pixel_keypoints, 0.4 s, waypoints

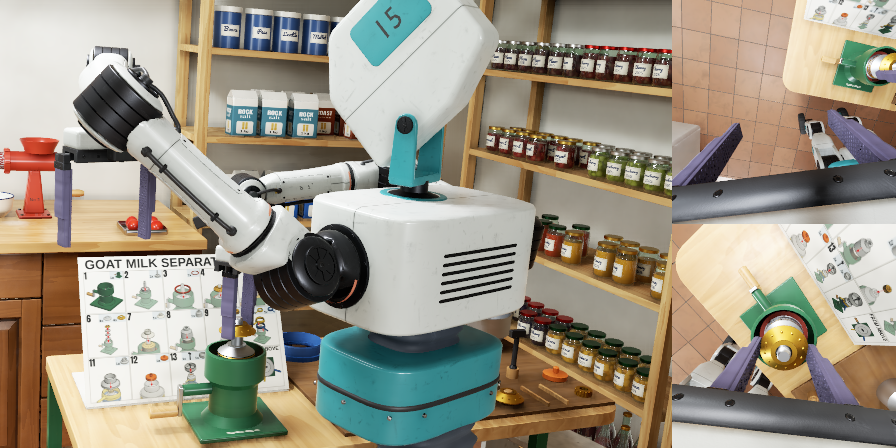R -185 193 1683, -8 98 20, 35 -16 92, 67. L -361 16 1402, -8 98 20, 72 -8 69, 128. Base. Camera 1530, 8 -98 -20

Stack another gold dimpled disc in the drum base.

R404587504390688506410670503 L273401500 B500500500
